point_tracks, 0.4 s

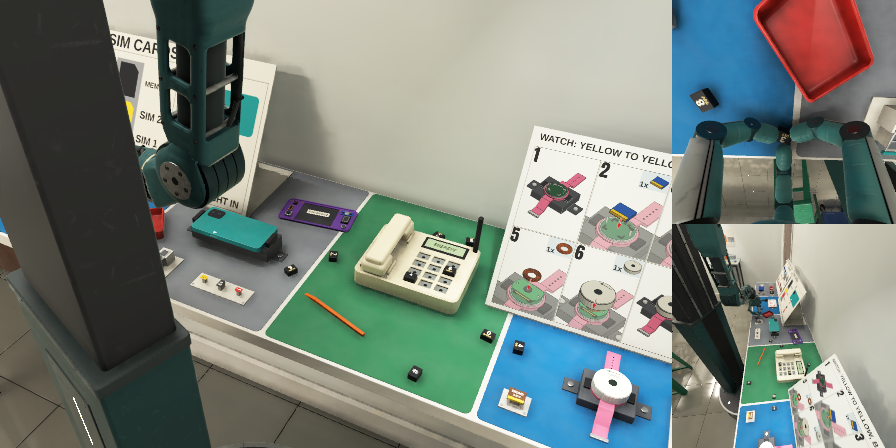R -422 49 1130, 0 79 61, 58 50 -64, 16, tips 0 -16 136, 14 8 137, -14 8 137. Base. Camera 734, 0 -79 -61
0: (88.4, 196.1, 1.056)
1: (101.2, 244.5, 1.141)
2: (108.0, 254.9, 1.118)
3: (0.000, -0.016, 0.136)
4: (0.014, 0.008, 0.137)
5: (-0.014, 0.008, 0.137)
base: (0.000, 0.000, 0.000)

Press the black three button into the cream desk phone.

0: (96.2, 173.2, 1.031)
1: (110.6, 226.3, 1.112)
2: (113.7, 232.8, 1.097)
3: (0.000, -0.011, 0.133)
4: (0.005, 0.003, 0.131)
5: (-0.006, 0.003, 0.131)
